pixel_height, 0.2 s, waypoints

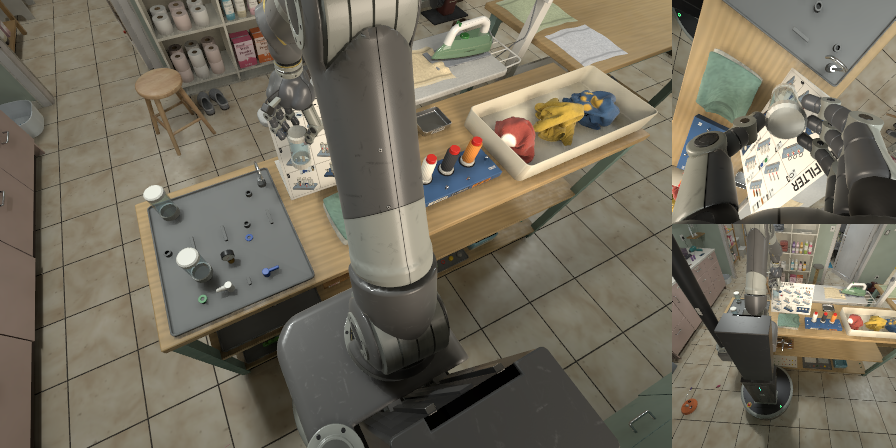R -102 603 635, 0 100 1, -83 0 56, 54, tips 0 -37 176, 30 31 178, 0 41 178, -30 31 178. Base. Head -26 60. Camera 895, 0 87 50, 100 0 0

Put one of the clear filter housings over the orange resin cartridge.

R320126292500489500486t500505499i500500500m500494499r500501500 B500500500
